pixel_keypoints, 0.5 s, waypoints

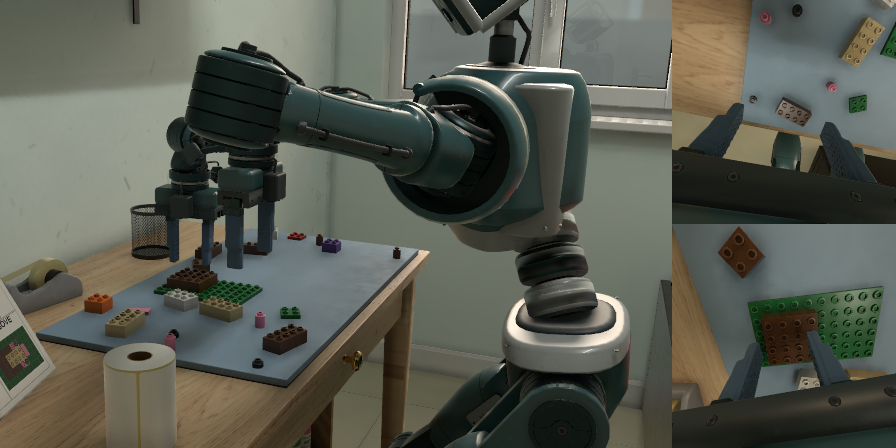R -253 56 1356, -4 97 23, 97 9 -22, 49. L -118 38 1083, -4 97 23, 33 -20 92, 84. Base. Camera 449, 4 -97 -23

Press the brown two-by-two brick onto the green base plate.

R363439556346536546381534566 L415412500 B500500500
